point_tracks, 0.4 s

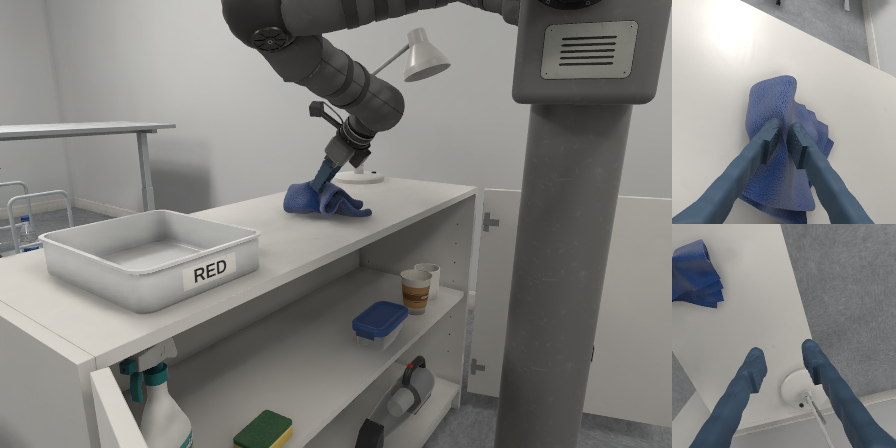R -106 -391 1216, 0 97 26, -73 -18 66, 40. L -34 -90 1016, -44 50 75, 56 -50 66, 6. Camera 1035, 0 -97 -26
0: (293.7, 26.1, 1.185)
1: (302.4, 74.6, 1.197)
2: (287.3, 75.4, 1.236)
10: (344.0, 148.2, 0.927)
11: (322.9, 179.5, 1.025)
12: (315.9, 184.7, 1.007)

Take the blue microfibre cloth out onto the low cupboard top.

10: (346.9, 157.8, 0.941)
11: (314.6, 195.1, 1.008)
12: (307.6, 195.1, 0.989)
